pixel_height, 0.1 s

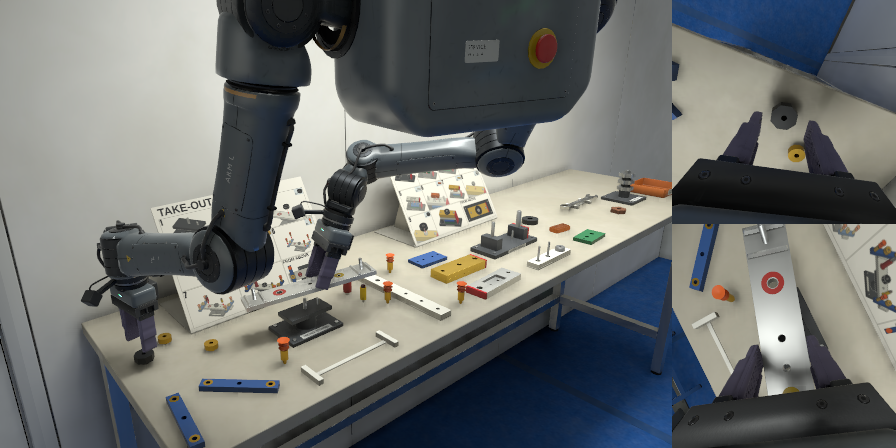R -54 494 1059, -33 93 -16, -38 3 93, 56. L -412 561 934, 0 100 0, -75 0 66, 54. Base. Camera 618, -1 33 94, 100 3 0

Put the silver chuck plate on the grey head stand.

R311278119499476508490 L140337057 B500500500
